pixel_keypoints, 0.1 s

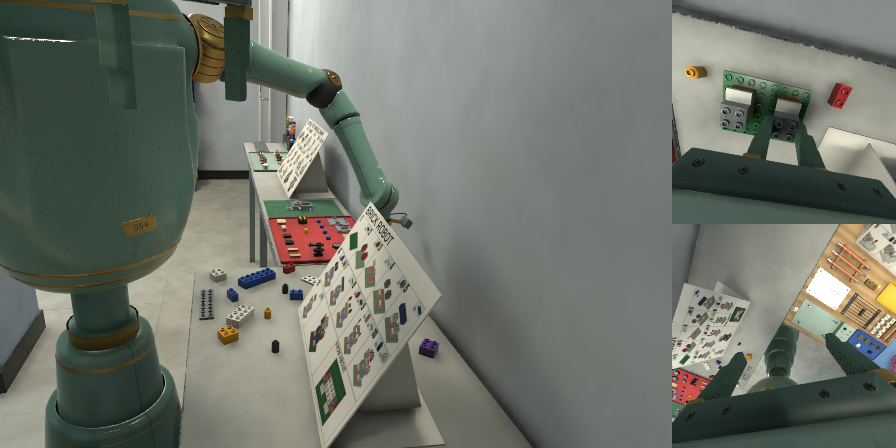R -131 -117 414, -6 94 34, -55 26 -79, 110. L 91 129 1186, -5 94 34, 21 34 -92, 31. Base. Camera 567, 6 -94 -34

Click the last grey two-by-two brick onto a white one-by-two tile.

L538513502536581514533576491 B500500500
